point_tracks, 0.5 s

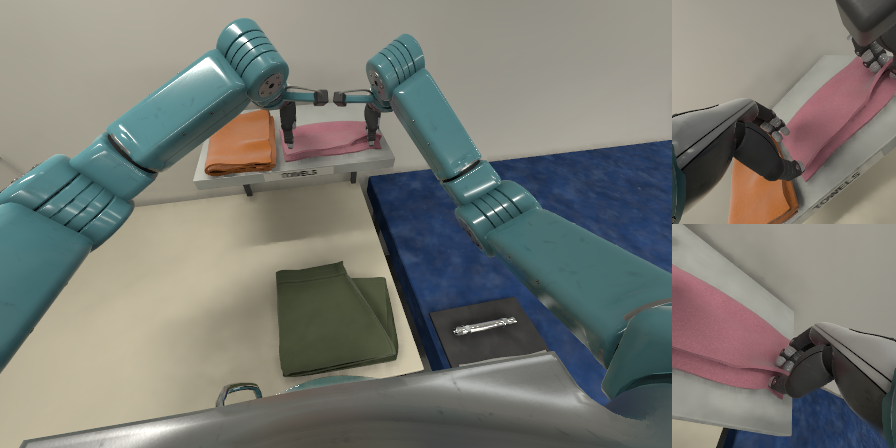R 86 -217 589, 0 56 83, 10 -82 56, 18, tips 15 30 124, 21 63 125, 4 63 125. L -102 -202 531, -1 50 87, 9 86 -50, 46, tips 16 -16 124, 21 -77 125, 4 -77 125. Base. Head -8 52. Camera 682, 0 -61 -79
0: (377.0, 84.2, 0.490)
1: (369.9, 139.9, 0.579)
2: (370.2, 130.2, 0.600)
3: (0.015, 0.030, 0.124)
4: (0.021, 0.063, 0.125)
5: (0.004, 0.063, 0.125)
10: (278.6, 76.2, 0.427)
11: (289.1, 142.3, 0.514)
12: (289.3, 122.2, 0.547)
13: (0.016, -0.016, 0.124)
14: (0.021, -0.077, 0.125)
15: (0.004, -0.077, 0.125)
base: (0.000, 0.000, 0.000)
head: (-0.139, 0.909)

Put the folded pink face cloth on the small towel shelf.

0: (377.3, 84.6, 0.492)
1: (370.2, 138.5, 0.584)
2: (370.5, 131.8, 0.598)
3: (0.016, 0.040, 0.122)
4: (0.021, 0.059, 0.124)
5: (0.004, 0.061, 0.124)
10: (278.7, 76.2, 0.427)
11: (289.1, 142.3, 0.515)
12: (289.3, 122.3, 0.547)
13: (0.015, -0.016, 0.124)
